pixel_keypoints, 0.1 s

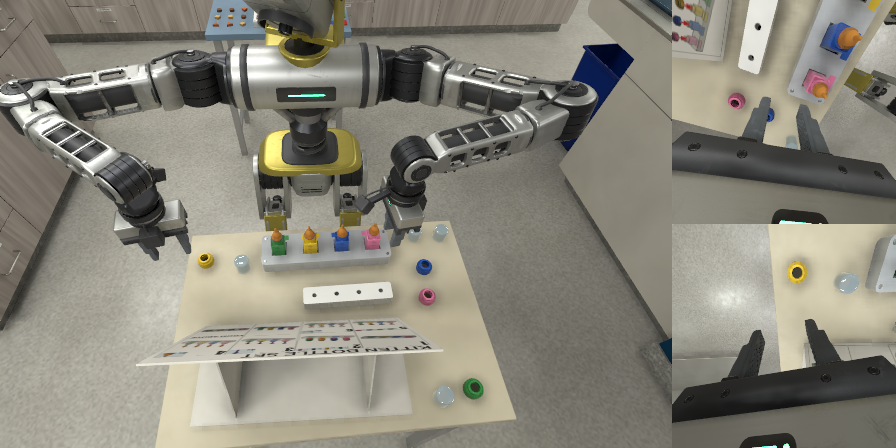R -334 53 731, -2 59 81, 96 -20 17, 52. L 119 19 761, -4 60 80, -21 -79 58, 34. Base. Camera 1614, 2 -59 -81

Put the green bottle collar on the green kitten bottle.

R312484500 L586492461565528467578563463 B500500500
